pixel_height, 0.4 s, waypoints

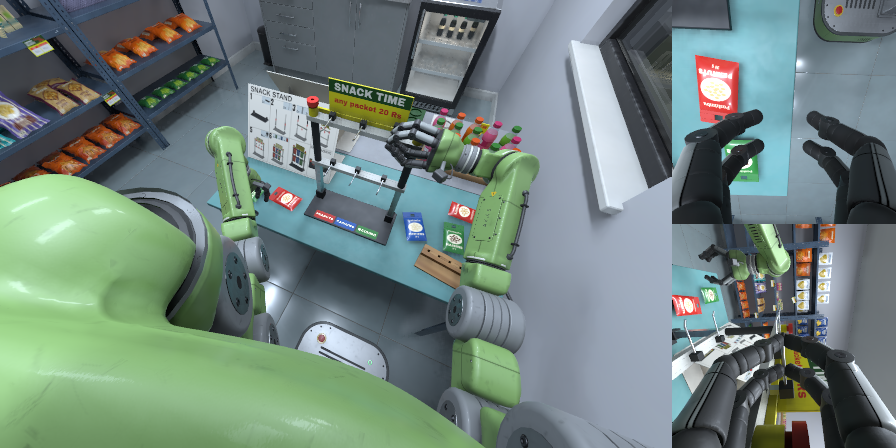R 136 353 443, -91 3 42, -1 -100 4, 0, tips 19 -6 146, 18 7 146, -18 7 146, -18 -7 146. L -275 629 458, 0 100 0, -40 0 -92, 45, tips 18 31 146, 18 -30 146, -18 -30 146, -18 30 146. Base. Camera 752, 0 86 51, 100 0 0

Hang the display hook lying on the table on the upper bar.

R392140396500500500501t498521487i501472483m501469479r501527483 L255203123500500500499t500500500i500500500m500500500r500499500 B500500500
